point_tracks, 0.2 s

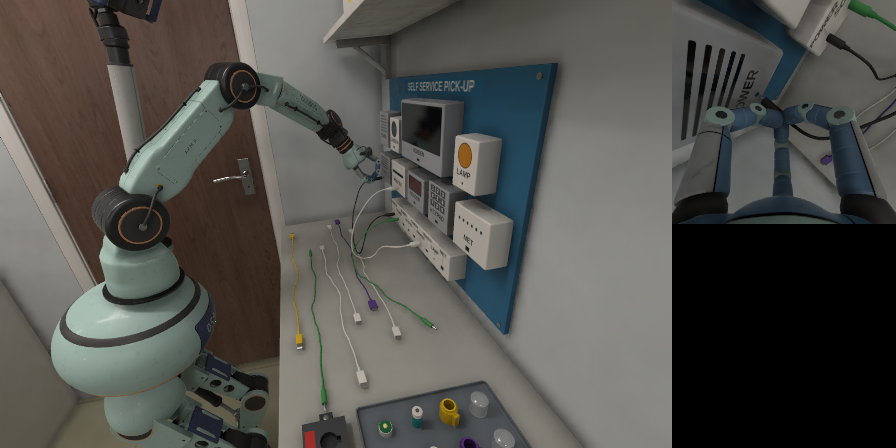R 134 -159 1106, 64 65 40, -75 64 16, 2, tips 0 -10 131, 9 1 134, -8 1 135. Base. Camera 539, -9 -90 -42
0: (351.6, 153.9, 1.057)
1: (374.7, 176.7, 1.104)
2: (369.9, 180.8, 1.107)
3: (0.000, -0.010, 0.131)
4: (0.009, 0.001, 0.134)
5: (-0.008, 0.001, 0.135)
base: (0.000, 0.000, 0.000)

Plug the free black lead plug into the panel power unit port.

0: (352.3, 153.6, 1.058)
1: (375.1, 176.7, 1.104)
2: (370.8, 180.4, 1.107)
3: (0.000, -0.009, 0.130)
4: (-0.002, -0.001, 0.128)
5: (0.001, -0.001, 0.129)
